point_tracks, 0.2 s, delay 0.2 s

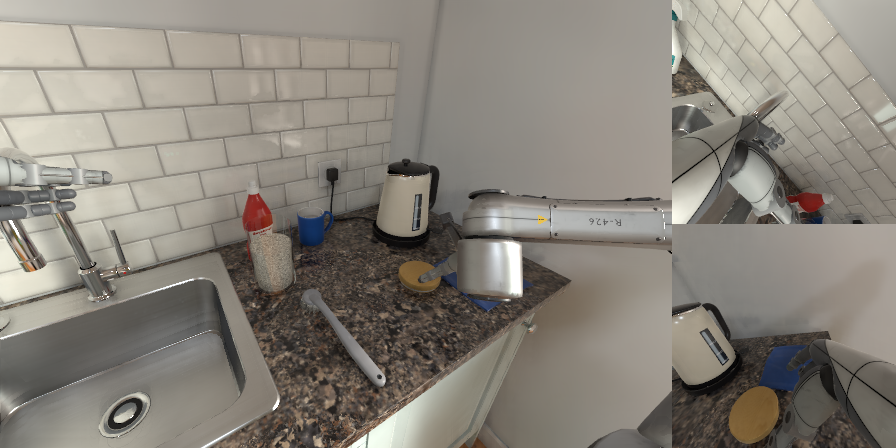R 234 95 602, -31 32 90, 92 -16 37, 74, tips 9 -10 133, 17 112 134, 7 47 80, -11 43 71. L -345 -59 379, 49 -17 85, 86 -9 -51, 104, tips 9 10 133, 25 -112 135, 7 -113 135, -11 -113 131. Camera 465, 0 -88 -48
0: (490.2, 255.1, 0.494)
1: (427.7, 272.4, 0.585)
2: (461.8, 263.0, 0.619)
3: (0.009, -0.010, 0.133)
4: (0.017, 0.112, 0.134)
5: (0.007, 0.047, 0.080)
6: (-0.011, 0.043, 0.071)
10: (-78.6, 184.3, 0.277)
11: (96.9, 170.6, 0.348)
12: (60.6, 186.5, 0.411)
13: (0.009, 0.010, 0.133)
14: (0.025, -0.112, 0.135)
15: (0.007, -0.113, 0.135)
16: (-0.011, -0.113, 0.131)

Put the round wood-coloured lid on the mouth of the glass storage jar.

0: (482.2, 257.5, 0.507)
1: (424.1, 275.5, 0.599)
2: (459.1, 266.9, 0.630)
5: (0.006, 0.047, 0.081)
10: (-80.4, 184.8, 0.276)
11: (95.9, 170.9, 0.346)
12: (59.8, 186.7, 0.410)
